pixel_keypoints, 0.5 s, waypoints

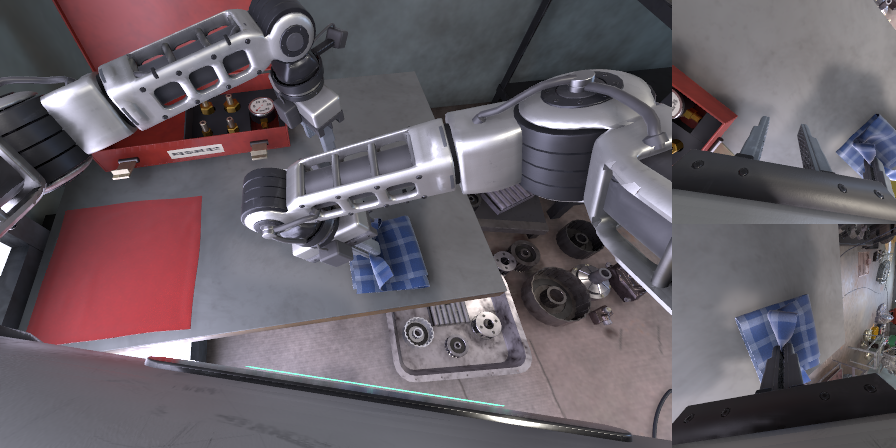R 53 39 518, 61 31 73, 78 -39 -49, 4. L -28 -148 561, 16 37 91, 63 68 -39, 41. Base. Head 8 60. Camera 495, 0 -50 -87

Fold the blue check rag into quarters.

R484500496521542506545527488 L466293498494387499473357499 B500500500 E497499
